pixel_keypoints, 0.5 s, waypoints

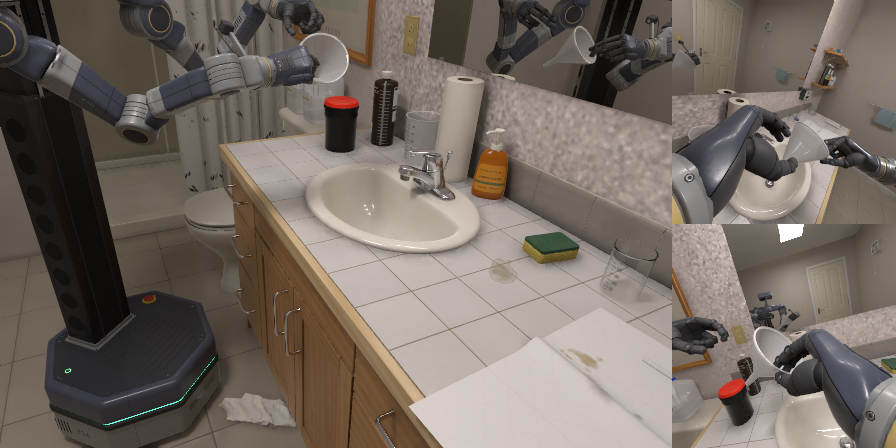R -76 -357 1059, 19 -7 98, 90 -38 -21, 0, tips 15 39 124, 27 49 125, 6 53 125, -10 43 56, -22 42 51. L -86 -493 1157, 7 85 -52, -97 19 17, 34, tips 15 -22 124, 24 -71 126, 7 -71 125, -10 -40 66, -21 -39 60. Camera 1324, 3 -87 -49

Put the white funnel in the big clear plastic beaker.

R463232506471278503477270507t502525489i493488494m499488494r500500500l500500500 L461159463459224495476213489t500500500i500500500m500499500r500500500l501500499
